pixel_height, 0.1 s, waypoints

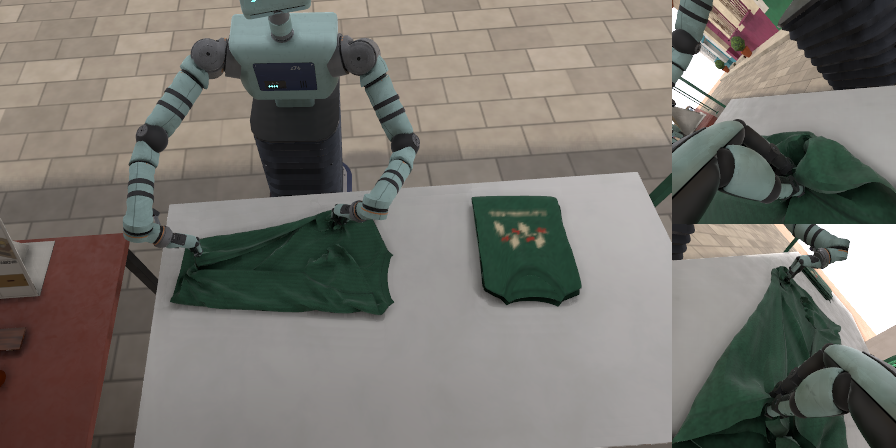R -474 1236 619, 7 100 0, 100 -7 -6, 0, tips 12 34 106, 17 44 106, 2 40 106. L -25 1261 732, -7 100 3, 93 8 -37, 0, tips 12 -31 106, 17 -44 106, 3 -42 105. Base. Camera 1284, -3 87 50, 100 4 0

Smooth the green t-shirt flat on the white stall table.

R196251048t503528488i499483492m503491495 L341220024500500499500t501483494i499512495m500504498 B500500500
